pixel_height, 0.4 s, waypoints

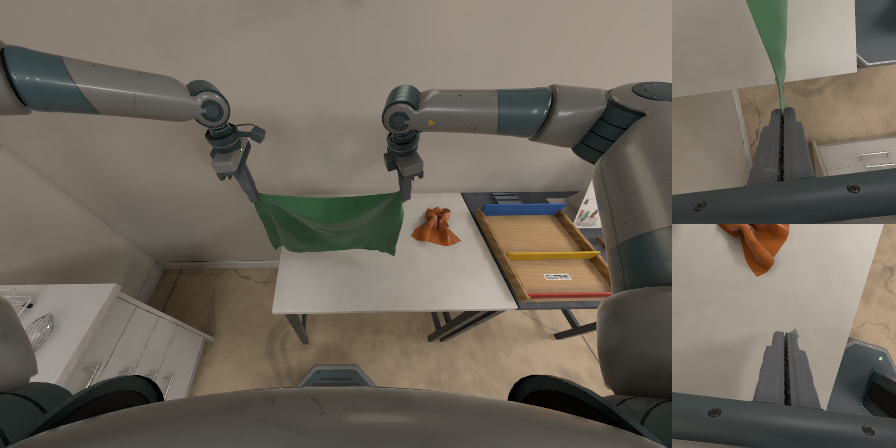R 202 464 466, 27 96 4, 16 0 -99, 2. L -236 463 458, 7 100 0, 2 0 -100, 2. Base. Head 0 52. Camera 826, 0 79 61, 100 0 0

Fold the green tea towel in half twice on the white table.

R404195357500500499499 L253197358500500501498 B500500500 E500500
